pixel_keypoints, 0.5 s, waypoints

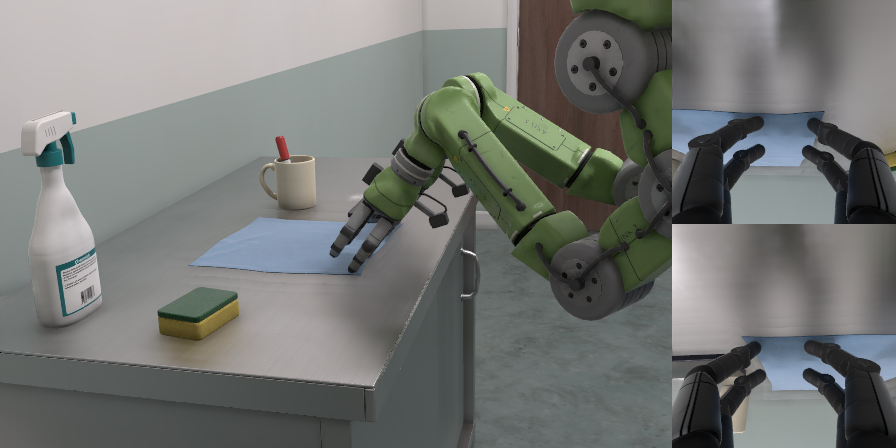R 85 -11 1399, -52 75 41, -31 28 -91, 47, tips 18 -32 147, 18 30 145, -18 30 146, -18 -30 146. L 25 40 1227, -52 75 41, -31 28 -91, 47, tips 18 33 146, 18 -30 146, -18 -30 146, -18 30 146. Camera 400, -4 -96 -27

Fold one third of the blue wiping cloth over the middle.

R583414493547493478544498509t500523495i500474494m500474494r500526494 L559450511516542528520537493t500477495i500526494m500526494r500474494
